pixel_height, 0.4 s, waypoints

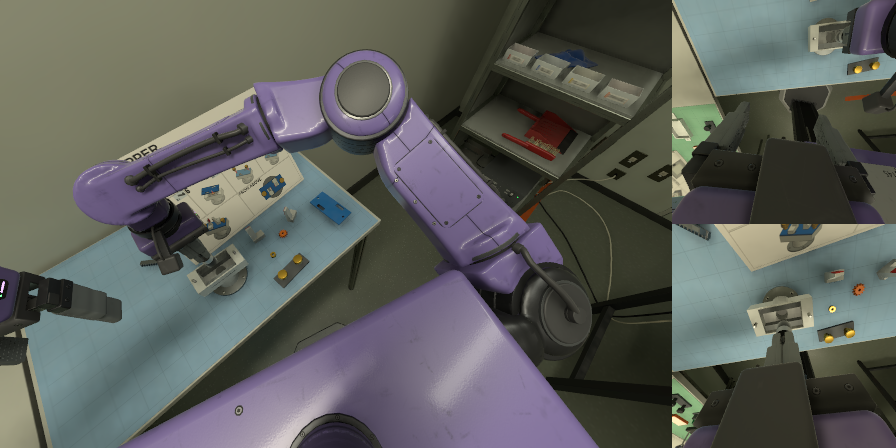R -288 459 195, 1 100 0, 74 0 67, 5. L -333 311 32, 0 100 0, 90 0 44, 94. Camera 627, 0 86 50, 100 0 0

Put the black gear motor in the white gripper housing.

R206258133500499501495 L062328316500500500500
